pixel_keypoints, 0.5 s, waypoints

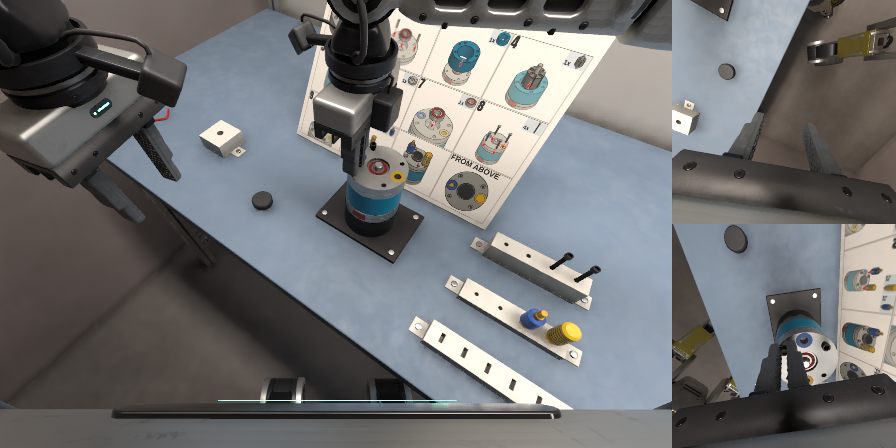R 24 -85 409, 0 55 84, 51 -72 47, 9. L -199 -37 319, 0 54 84, -36 78 -50, 50. Base. Head 0 57. Camera 444, 0 -54 -84

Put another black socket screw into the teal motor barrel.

R522281499509420491525391508 L229290503 B499500500 E500500
